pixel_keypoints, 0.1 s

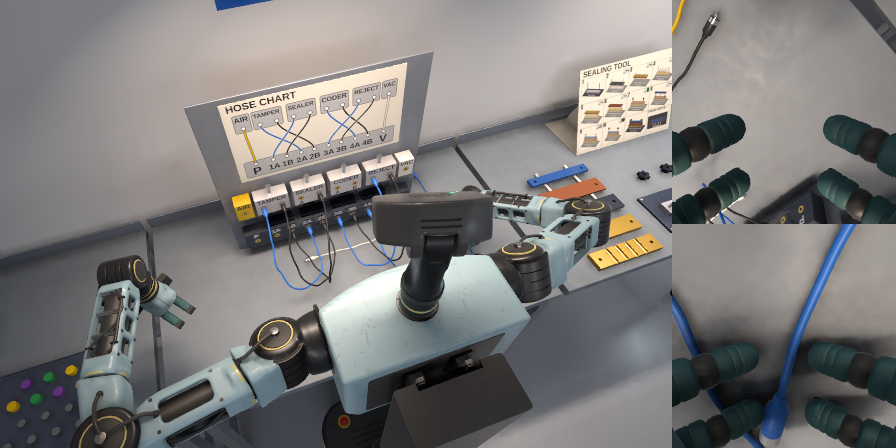R 379 72 1335, 4 62 78, -100 4 1, 24, tips 19 -20 109, 19 20 108, -19 20 108, -19 -20 108. L -381 206 981, 12 49 86, -85 -39 34, 40, tips 19 28 113, 19 -28 113, -19 -28 112, -19 28 112. Base. Camera 1115, -4 -60 -80

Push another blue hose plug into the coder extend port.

R623498502624533502608533502t500499501i500502501m500502503r500497503 L314601500329618501350638499t500500499i500500499m500500500r500500500
